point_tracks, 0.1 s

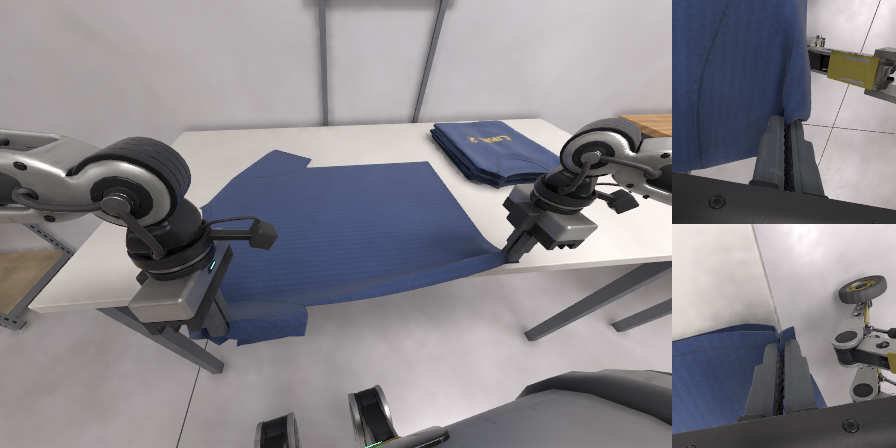R 337 55 429, 0 73 68, 8 68 -73, 4. L -159 136 306, 2 82 57, 8 57 -82, 3. Base. Head -14 46. Camera 404, 0 -70 -72
0: (552.0, 201.8, 0.347)
1: (507.0, 246.9, 0.438)
2: (515.0, 256.6, 0.420)
10: (183.0, 258.0, 0.237)
11: (215.5, 330.6, 0.296)
12: (221.4, 314.7, 0.315)
base: (0.000, 0.000, 0.000)
head: (-0.248, 0.799)

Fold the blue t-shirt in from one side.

0: (551.2, 194.4, 0.347)
1: (507.6, 242.8, 0.435)
2: (514.9, 251.1, 0.419)
10: (180.2, 235.1, 0.234)
11: (213.2, 313.4, 0.293)
12: (218.9, 299.8, 0.310)
head: (-0.248, 0.797)
